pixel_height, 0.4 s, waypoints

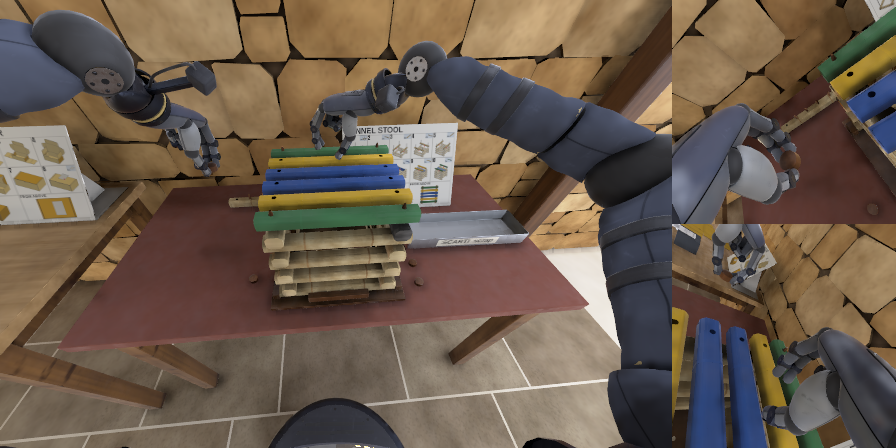R -20 229 472, -30 95 12, -86 -33 39, 33, tips 15 16 125, 24 64 125, 6 64 125, -10 40 66, -21 39 59. L -258 237 403, 0 100 1, 8 1 -100, 14, tips 14 -32 124, 24 -62 125, 6 -59 125, -10 -43 56, -22 -42 51. Base. Head -1 45. Camera 568, 0 71 71, 100 0 0

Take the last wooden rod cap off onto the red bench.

R328138344491533493493t500510499i500504500m500503500r500500498l500499500 L192208259499500500486t502484495i499511497m500506498r500500500l501501500 B500500500
